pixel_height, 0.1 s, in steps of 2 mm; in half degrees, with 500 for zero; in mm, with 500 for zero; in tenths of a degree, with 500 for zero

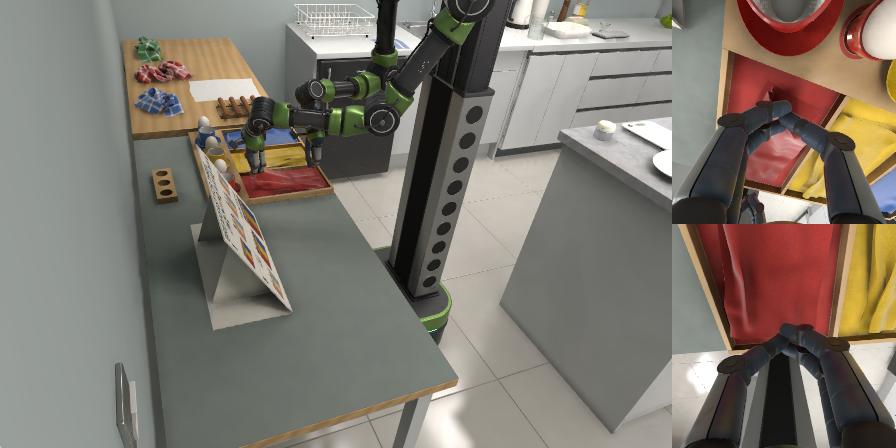R -13 812 1431, -1 100 2, -37 -2 93, 0, tips 0 -3 144, 12 4 146, -12 3 146. L -202 813 1357, 2 100 -2, -58 3 81, 0, tips 0 3 141, 12 -1 143, -12 -3 144. Base. Camera 1685, 5 60 80, 100 -8 0

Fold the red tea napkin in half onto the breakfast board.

R312161439500500500501t500516491i500486493m500487493 L254169438500500500500t500485492i500510495m500512493 B500500500
